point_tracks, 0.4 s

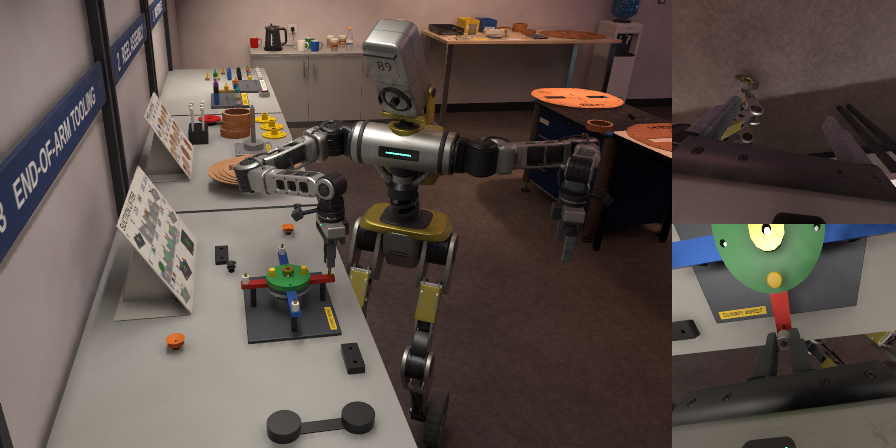R -17 95 1528, -3 90 43, -28 -42 86, 17. L 583 57 1507, -2 90 43, -21 42 -89, 110. Base. Camera 877, 2 -90 -43
0: (329.6, 217.8, 1.477)
1: (330.4, 262.9, 1.513)
2: (326.5, 256.2, 1.544)
10: (571.3, 202.3, 1.455)
11: (565.7, 257.1, 1.449)
12: (558.8, 234.2, 1.564)
base: (0.000, 0.000, 0.000)

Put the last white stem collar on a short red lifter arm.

0: (329.6, 221.3, 1.481)
1: (329.5, 264.7, 1.524)
2: (327.4, 261.0, 1.541)
10: (571.3, 202.2, 1.455)
11: (565.6, 257.0, 1.449)
12: (558.8, 234.2, 1.564)
